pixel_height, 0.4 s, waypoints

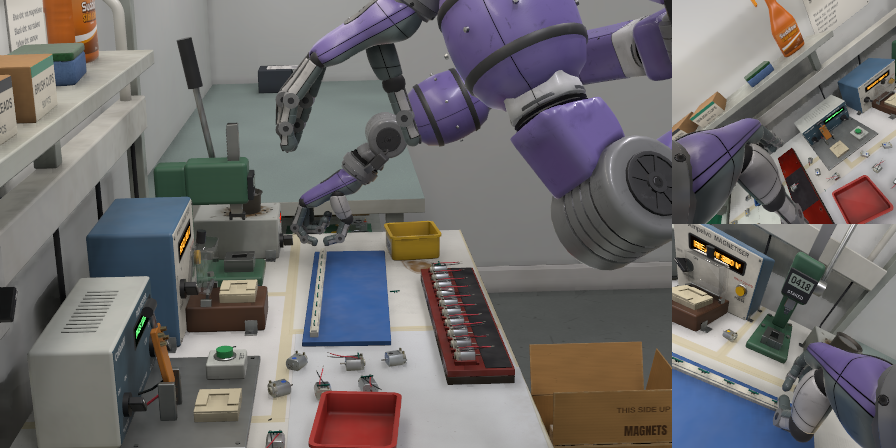R -40 533 1670, -5 99 -13, -99 -4 13, 0, tips 18 35 106, 19 58 108, 6 43 74, -10 40 66. L 10 200 985, 0 100 0, 100 0 -5, 96, tips 15 12 123, 21 -106 124, 4 -106 125, -13 -107 122. Base. Camera 570, -1 28 96, 100 3 0

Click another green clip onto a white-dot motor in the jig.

R320257018500500500501t500500500i500500500m500500499r500500500 L351134370 B500500500
